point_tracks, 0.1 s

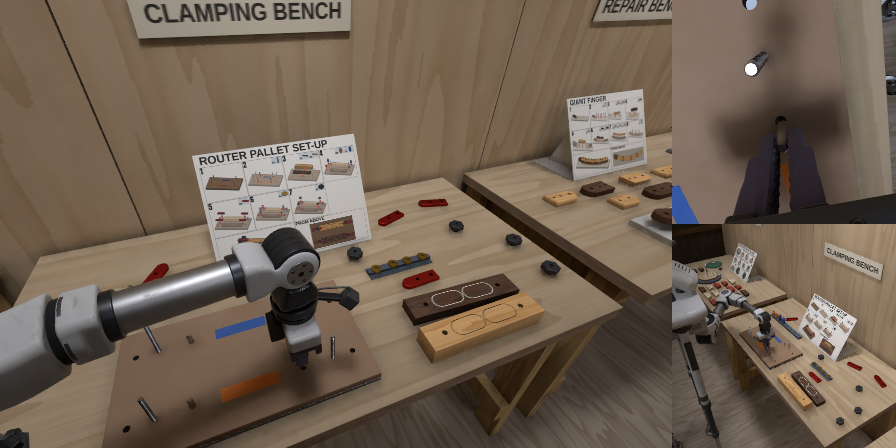R -62 226 562, 0 81 58, 35 55 -76, 9. Base. Head -18 36. Camera 582, 0 -81 -58
0: (294.4, 307.9, 0.491)
1: (297.3, 346.4, 0.572)
2: (301.7, 360.5, 0.551)
base: (0.000, 0.000, 0.000)
head: (-0.322, 0.622)

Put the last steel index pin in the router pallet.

0: (294.9, 311.4, 0.497)
1: (298.3, 350.9, 0.575)
2: (301.4, 360.7, 0.560)
